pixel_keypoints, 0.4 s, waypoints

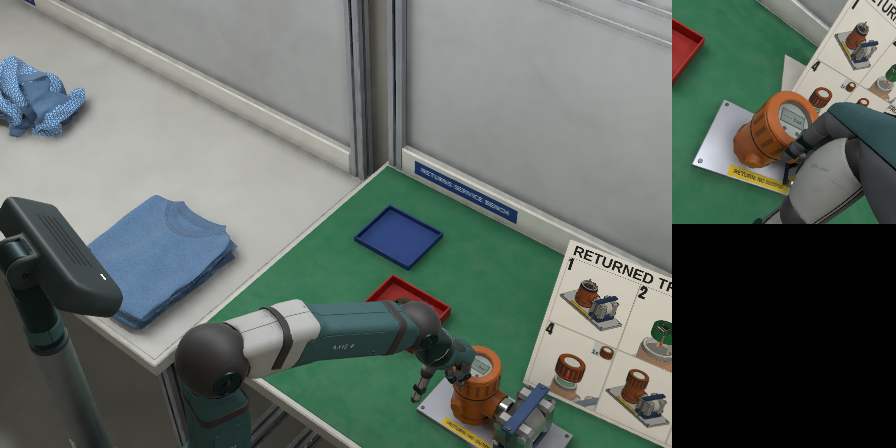R 185 279 1702, -13 77 62, 85 -24 47, 58, tips 15 -9 124, 13 85 128, 6 44 74. Base. Camera 1570, -5 -71 -71

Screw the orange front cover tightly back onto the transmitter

R613640519581727514618701519t500501501i505524494m500500500 B500500500
